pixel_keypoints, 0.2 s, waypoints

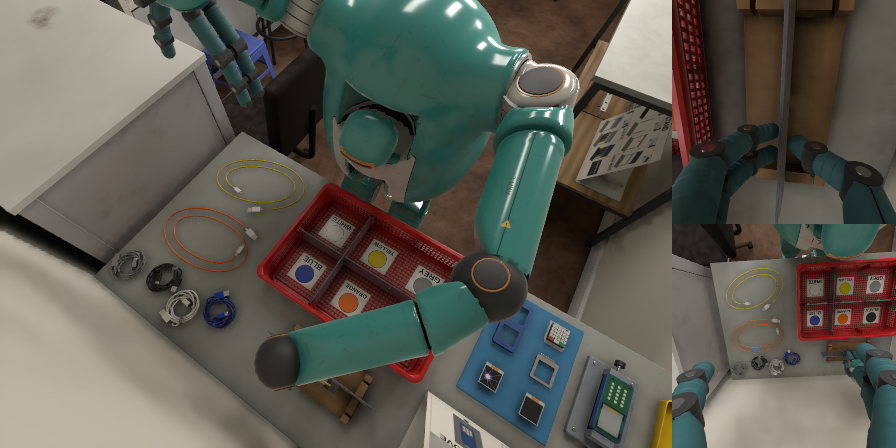R -168 -203 447, 1 45 89, 83 50 -26, 126, tips 0 -75 146, 12 74 147, -12 74 147. L -61 279 696, 7 37 93, -55 79 -27, 8, tips 0 13 144, 12 -12 146, -12 -12 145. Base. Camera 1620, -1 -45 -89

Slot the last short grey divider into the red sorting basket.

R328127501332238501413302502 L459703501464714499474692501t500503501i500497501m500497501 B499500500
